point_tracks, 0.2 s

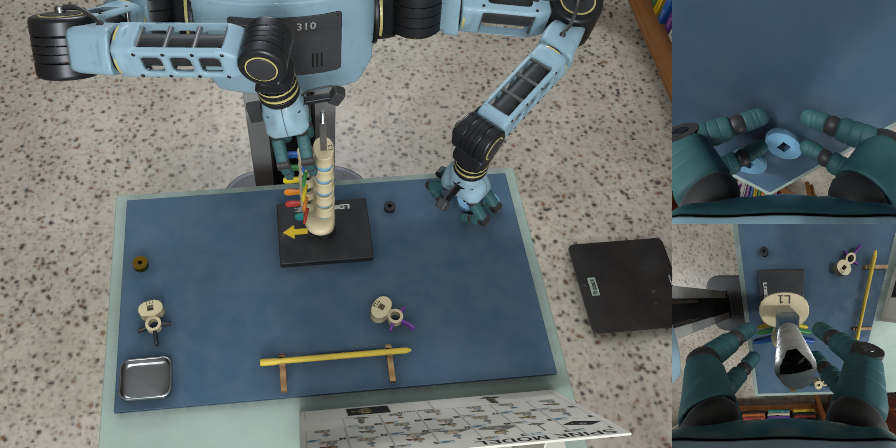R -58 -114 1196, 16 53 83, 9 83 -55, 58, tips 19 -37 131, 19 37 131, -19 37 131, -19 -37 131. L 234 -26 1452, -1 53 85, -77 -55 33, 26, tips 19 22 107, 19 -21 108, -19 -24 109, -19 24 109. Base. Camera 1219, 1 -53 -85
0: (281.2, 100.0, 1.096)
1: (296.4, 131.5, 1.217)
2: (299.4, 170.4, 1.174)
3: (0.019, -0.037, 0.131)
4: (0.019, 0.037, 0.131)
5: (-0.019, 0.037, 0.131)
6: (-0.019, -0.037, 0.131)
10: (467.7, 172.5, 1.350)
11: (447.9, 202.9, 1.459)
12: (467.7, 216.0, 1.444)
13: (0.019, 0.022, 0.107)
14: (0.019, -0.021, 0.108)
15: (-0.019, -0.024, 0.109)
16: (-0.019, 0.024, 0.109)
base: (0.000, 0.000, 0.000)

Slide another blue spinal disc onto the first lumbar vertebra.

0: (280.2, 86.9, 1.072)
1: (295.8, 120.4, 1.193)
2: (298.8, 159.7, 1.151)
3: (0.019, -0.038, 0.131)
4: (0.019, 0.038, 0.131)
6: (-0.019, -0.036, 0.131)
10: (467.7, 172.6, 1.350)
11: (447.9, 203.0, 1.459)
12: (467.7, 216.0, 1.444)
13: (0.019, 0.021, 0.107)
14: (0.019, -0.020, 0.107)
15: (-0.019, -0.020, 0.107)
16: (-0.019, 0.020, 0.107)
